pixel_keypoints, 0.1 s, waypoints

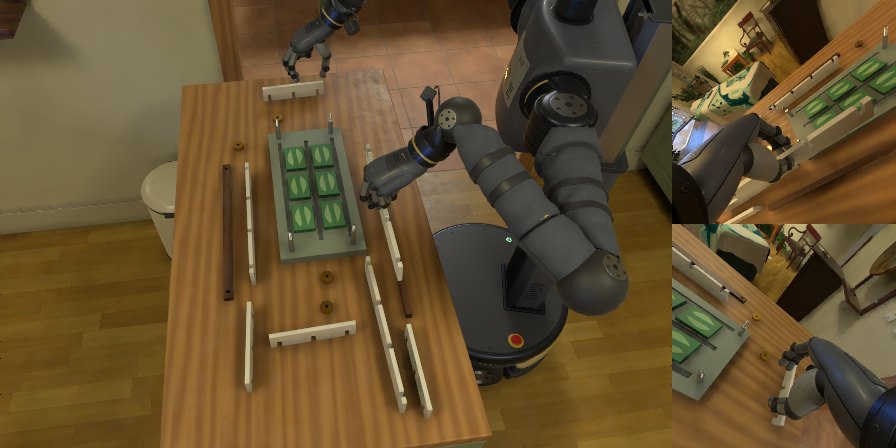R -64 -359 1300, 0 61 79, -99 11 -9, 48, tips 15 15 124, 23 78 125, 6 78 126, -10 40 66, -21 39 60. L 87 -44 1011, 0 61 79, 99 -11 9, 2, tips 16 -38 124, 24 -56 125, 7 -56 125, -10 -42 56, -22 -41 51. Base. Camera 930, 0 -61 -79

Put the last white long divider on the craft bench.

R471208500486273500461277500t500500500i500500500m500500500r500500499l500500500 L572459473569521475560523476t502479491i498512495m499510495r500500500l501501501 B500500500
